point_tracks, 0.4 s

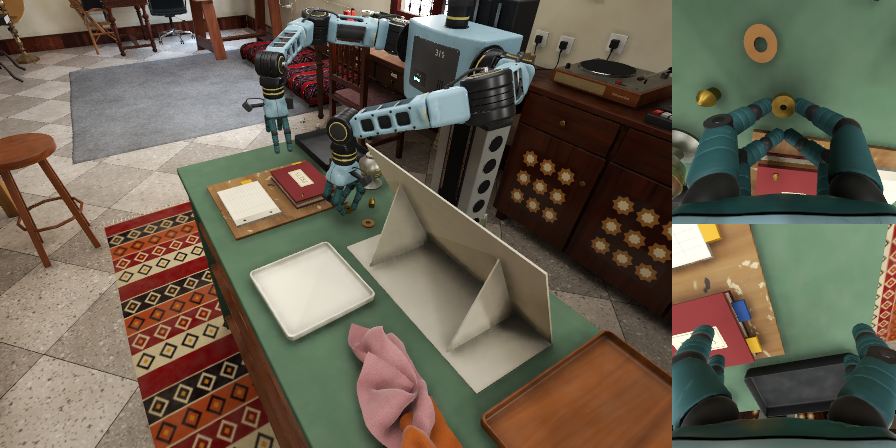R -175 -258 1177, 1 79 61, -30 -58 75, 112, tips 19 -77 124, 19 76 124, -19 77 124, -19 -77 125. L 19 -49 1012, 0 79 62, -77 39 -50, 18, tips 19 16 130, 19 -18 131, -19 -7 127, -19 7 127. Base. Camera 621, 0 -78 -62
0: (273.4, 99.7, 1.104)
1: (282.0, 147.8, 1.128)
2: (273.8, 129.8, 1.227)
3: (0.019, -0.077, 0.124)
4: (0.019, 0.076, 0.124)
5: (-0.019, 0.077, 0.124)
6: (-0.019, -0.077, 0.125)
10: (343.0, 164.2, 0.938)
11: (336.8, 207.1, 1.003)
12: (347.8, 201.8, 1.022)
13: (0.019, 0.016, 0.130)
14: (0.019, -0.018, 0.131)
15: (-0.019, -0.007, 0.127)
16: (-0.019, 0.007, 0.127)
base: (0.000, 0.000, 0.000)

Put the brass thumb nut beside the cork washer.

0: (273.1, 99.7, 1.107)
1: (297.2, 140.9, 1.167)
2: (257.3, 135.5, 1.196)
4: (0.019, 0.077, 0.124)
6: (-0.019, -0.077, 0.124)
10: (346.0, 170.6, 0.948)
11: (341.6, 211.3, 1.017)
12: (348.9, 208.5, 1.027)
13: (0.019, 0.008, 0.127)
14: (0.019, -0.004, 0.126)
15: (-0.019, -0.005, 0.126)
16: (-0.019, 0.006, 0.126)
